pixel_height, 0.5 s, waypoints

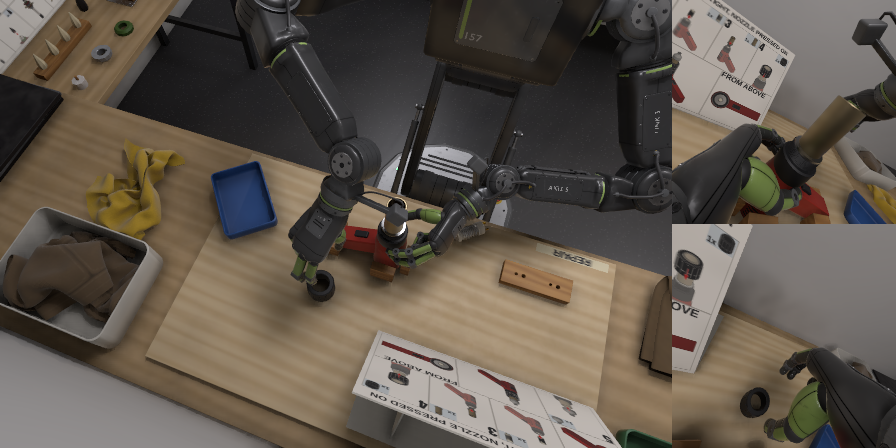R -54 794 297, 0 100 0, -66 -1 -75, 65, tips 15 7 124, 24 86 125, 6 87 126, -10 40 66, -21 39 60. L 81 832 361, -93 34 9, 9 0 100, 52, tips 16 -16 124, 24 -82 126, 6 -84 125, -10 -43 56, -22 -42 51. Camera 962, -4 91 42, 100 4 0

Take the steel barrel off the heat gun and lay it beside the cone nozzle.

R345223273501500500491t501504500i500496500m500498500r500500500l500500500 L394235129500500500485t501480496i499510499m500509499r500501500l501501500
